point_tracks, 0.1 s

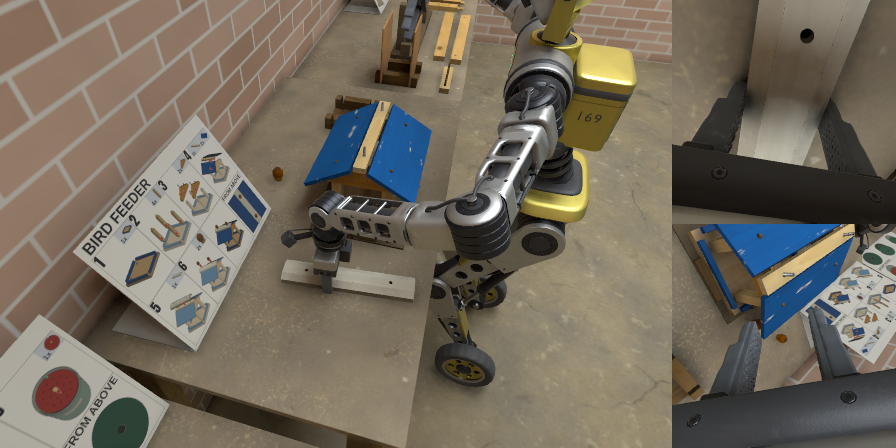R 175 -475 1051, -26 96 6, -26 -1 -97, 40. L -12 118 970, 1 69 72, 18 -71 68, 57. Base. Camera 794, 0 -69 -72
0: (419.8, -20.2, 1.044)
1: (407.7, 34.1, 1.080)
2: (405.3, 23.2, 1.022)
10: (328.5, 240.2, 0.883)
11: (332.8, 262.3, 0.996)
12: (326.2, 289.5, 0.944)
base: (0.000, 0.000, 0.000)

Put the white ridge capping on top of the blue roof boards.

0: (419.8, -20.2, 1.044)
1: (407.6, 34.0, 1.080)
2: (405.2, 23.1, 1.022)
10: (328.5, 239.9, 0.883)
11: (332.4, 263.6, 0.992)
12: (326.6, 287.4, 0.946)
